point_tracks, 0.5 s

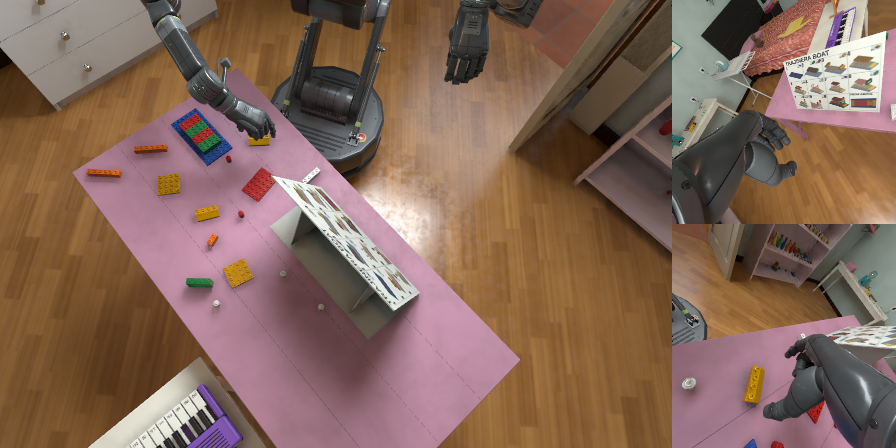R -230 -271 1327, -3 37 93, 98 19 -5, 56, tips 15 -2 125, 15 95 126, 6 44 74, -10 40 66, -21 39 60. L 257 -347 1020, -3 36 93, 8 -93 36, 26, tips 15 -26 124, 21 -67 126, 4 -67 125, -12 -68 122, -28 -70 109. Base. Camera 1223, 3 -37 -93
0: (250.3, 105.5, 1.215)
1: (243.7, 128.1, 1.329)
2: (268.9, 132.8, 1.325)
3: (0.015, -0.002, 0.125)
4: (0.015, 0.095, 0.126)
5: (0.006, 0.044, 0.074)
6: (-0.010, 0.040, 0.066)
7: (-0.021, 0.039, 0.060)
10: (465.4, 27.7, 0.908)
11: (449.3, 60.3, 1.028)
12: (449.5, 76.7, 1.011)
13: (0.015, -0.026, 0.124)
14: (0.021, -0.067, 0.126)
15: (0.004, -0.067, 0.125)
16: (-0.012, -0.068, 0.122)
17: (-0.028, -0.070, 0.109)
base: (0.000, 0.000, 0.000)

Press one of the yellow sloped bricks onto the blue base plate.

0: (249.9, 102.9, 1.238)
1: (243.0, 128.5, 1.347)
2: (268.8, 126.8, 1.352)
3: (0.015, -0.002, 0.124)
6: (-0.010, 0.040, 0.065)
10: (465.5, 27.9, 0.908)
11: (449.4, 60.5, 1.028)
12: (449.6, 76.9, 1.012)
16: (-0.012, -0.069, 0.122)
